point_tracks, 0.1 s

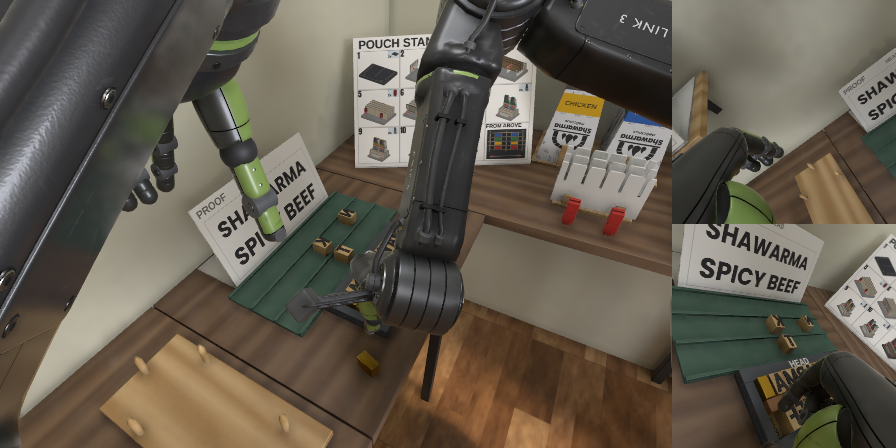R 44 125 548, 1 70 71, -14 -70 70, 17, tips 15 24 124, 16 70 125, 6 43 74, -10 41 66, -22 39 59. L -93 -16 282, 7 77 64, 85 29 -44, 96, tips 15 12 123, 21 -106 124, 4 -106 125, -13 -107 122, -28 -104 102. Base. Camera 514, -7 -77 -64
0: (370.3, 256.5, 0.463)
1: (368.7, 322.1, 0.535)
2: (363.4, 299.6, 0.561)
3: (0.015, 0.024, 0.124)
4: (0.016, 0.070, 0.125)
5: (0.006, 0.043, 0.074)
6: (-0.010, 0.041, 0.066)
7: (-0.022, 0.039, 0.059)
10: (144.7, 19.8, 0.206)
11: (268.8, 223.7, 0.257)
12: (156.6, 181.3, 0.308)
13: (0.015, 0.012, 0.123)
14: (0.021, -0.106, 0.124)
15: (0.004, -0.106, 0.125)
16: (-0.013, -0.107, 0.122)
17: (-0.028, -0.104, 0.102)
base: (0.000, 0.000, 0.000)

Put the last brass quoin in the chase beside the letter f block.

0: (371.8, 265.1, 0.454)
1: (371.2, 331.3, 0.525)
2: (361.9, 308.4, 0.551)
3: (0.015, 0.025, 0.124)
4: (0.015, 0.069, 0.125)
5: (0.006, 0.044, 0.074)
7: (-0.021, 0.039, 0.060)
10: (144.9, 19.8, 0.206)
11: (268.9, 223.6, 0.257)
12: (156.7, 181.2, 0.308)
